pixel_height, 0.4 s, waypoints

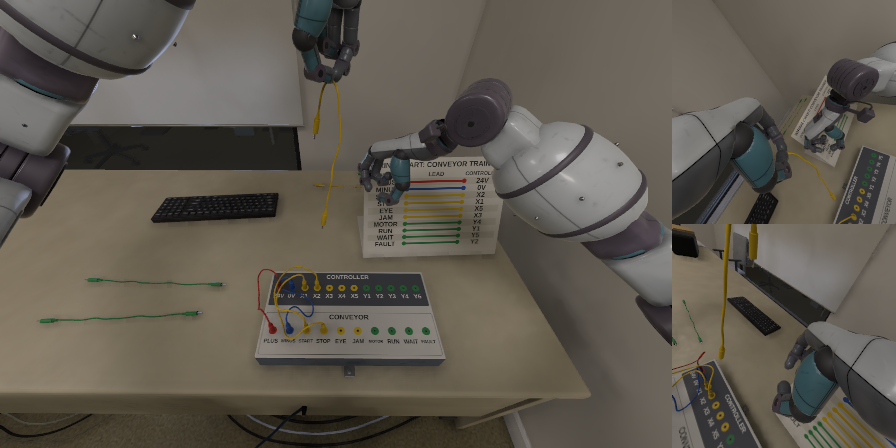R 89 357 447, -24 96 -16, -54 0 84, 12, tips 25 35 133, 26 82 135, 9 55 93. L -9 115 426, 1 100 0, -57 1 -82, 0, tips 24 -48 134, 28 -65 135, 9 -56 79. Base. Head 0 45. Camera 628, 0 71 71, 100 0 0

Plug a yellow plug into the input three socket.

R358208250495497508499t500499500i500500499m500500500 L330079518499501500500t501496498i501503498m500500499
